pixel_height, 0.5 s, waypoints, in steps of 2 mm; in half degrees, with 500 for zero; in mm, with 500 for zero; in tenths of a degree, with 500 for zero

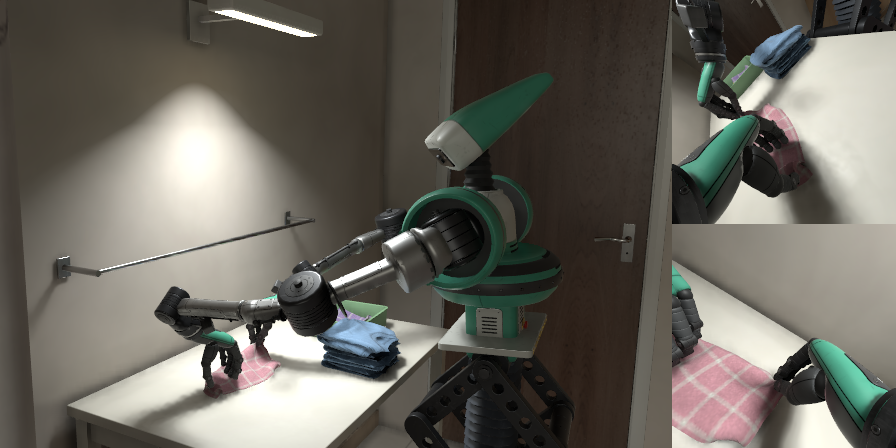R -197 536 1481, -17 98 -8, -88 -11 47, 0, tips 16 41 124, 22 51 126, 7 50 126, -12 47 122, -28 49 109. L -251 559 1295, 3 100 3, -70 4 -72, 47, tips 15 -16 124, 21 -78 125, 4 -78 125, -13 -78 121, -27 -80 109. Base. Camera 1414, 0 15 99, 100 -1 0

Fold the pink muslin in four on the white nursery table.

Rt504538478i497478488m498488494r500500500l500501500 L224386416500503500501t500500500i500500500m500500500r500500500l500500500 B500500500
